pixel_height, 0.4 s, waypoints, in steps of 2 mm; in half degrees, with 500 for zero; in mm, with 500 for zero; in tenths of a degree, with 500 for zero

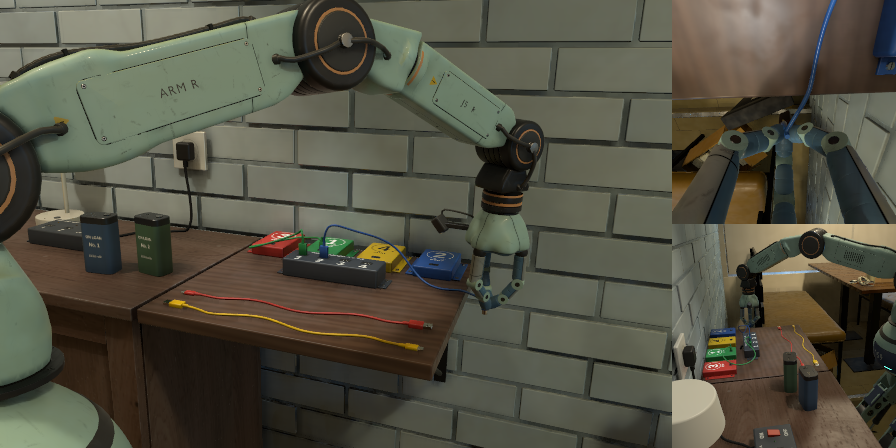R 247 355 855, -3 100 2, 80 2 60, 0, tips 0 -5 145, 5 6 145, -2 2 143. Base. Camera 1159, 0 26 97, 100 -1 0

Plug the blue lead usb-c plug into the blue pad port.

R477271428500500500500t500508495i490492493m507496495
